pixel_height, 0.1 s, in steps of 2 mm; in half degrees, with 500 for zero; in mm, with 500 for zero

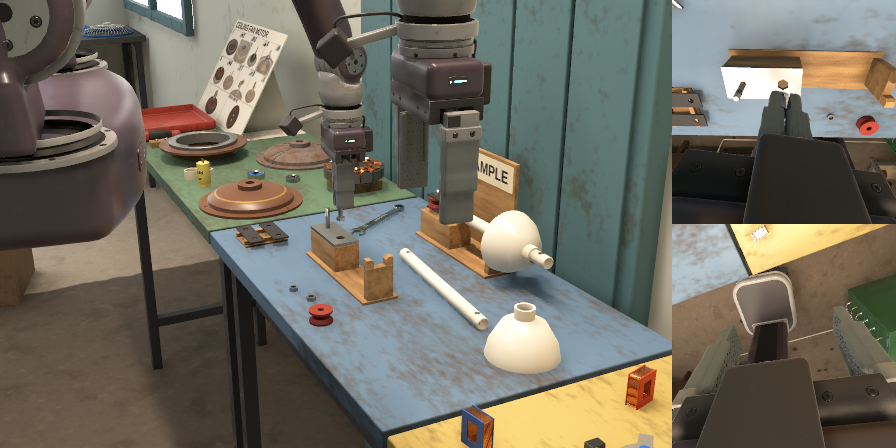R 83 235 713, 0 100 0, 27 0 -96, 94. L 3 428 1268, 0 100 0, 25 0 -97, 6. Camera 1368, -1 35 94, 100 2 0

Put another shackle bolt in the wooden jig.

R432190567 L342203466501500500494
